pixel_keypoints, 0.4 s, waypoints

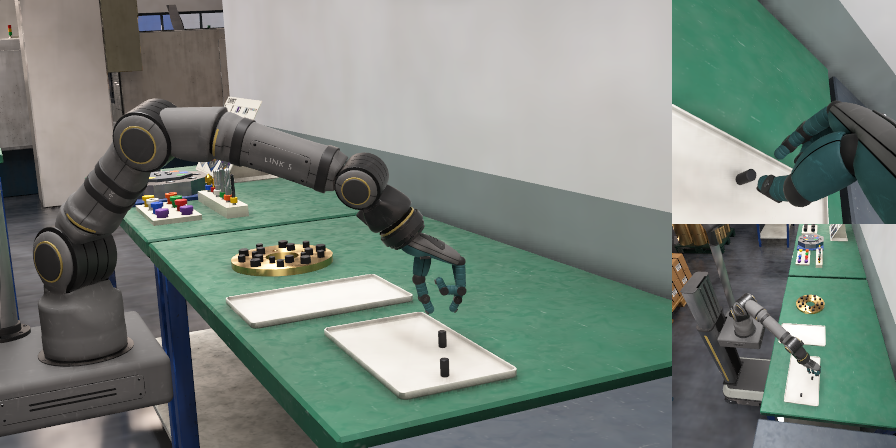R 150 116 1255, 5 98 20, 100 -7 5, 11, tips 13 22 105, 13 56 106, 5 36 62. Base. Camera 441, -5 -98 -20

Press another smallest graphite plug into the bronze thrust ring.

R601505501592628501617625501t500500500i500500500m500500500
